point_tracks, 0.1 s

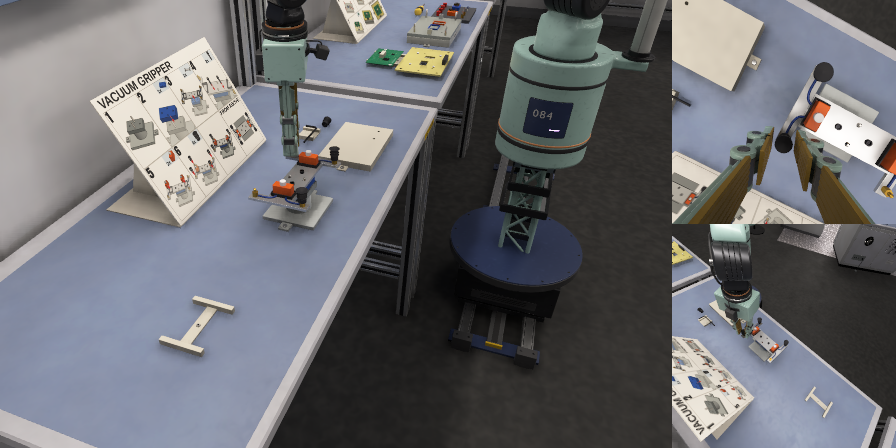R -101 -186 1209, 0 79 62, -1 62 -79, 32. Base. Camera 682, 0 -81 -59
0: (287.3, 90.2, 1.135)
1: (291.0, 134.7, 1.229)
2: (289.3, 146.2, 1.188)
base: (0.000, 0.000, 0.000)

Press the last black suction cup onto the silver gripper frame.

0: (287.3, 89.8, 1.134)
1: (291.0, 134.3, 1.229)
2: (289.3, 145.8, 1.188)
